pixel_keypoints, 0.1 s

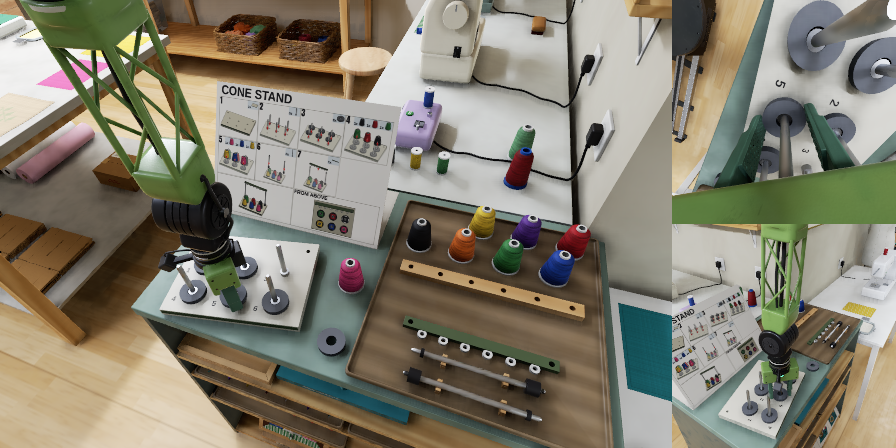R -201 139 778, 6 68 73, -41 -65 64, 50. Camera 683, -6 -68 -73

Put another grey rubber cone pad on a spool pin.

R380550503401624507393589499
